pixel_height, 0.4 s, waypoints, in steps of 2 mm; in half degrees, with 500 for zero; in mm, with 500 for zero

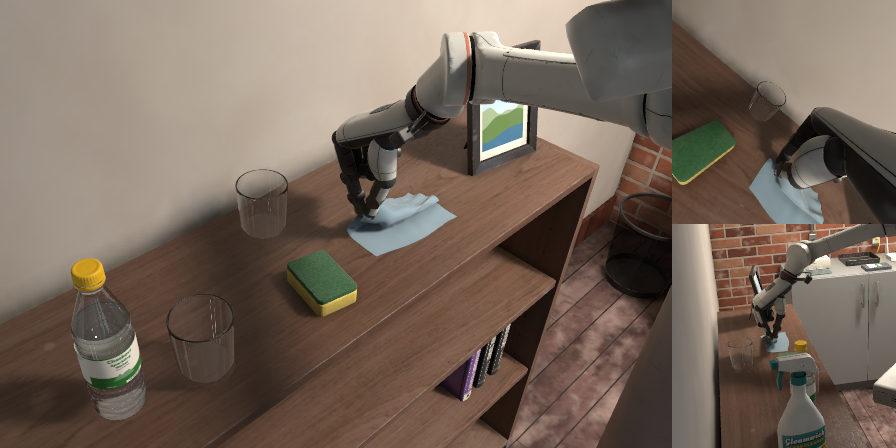R 64 617 833, 2 100 -2, -75 3 66, 0, tips 20 58 177, 24 74 179, 9 64 89, -15 61 79, -31 60 72. Camera 1631, 2 62 79, 100 -3 0

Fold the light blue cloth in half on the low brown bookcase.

R356191514505510505501t504520493i503481492m500500500r500500500l501499501
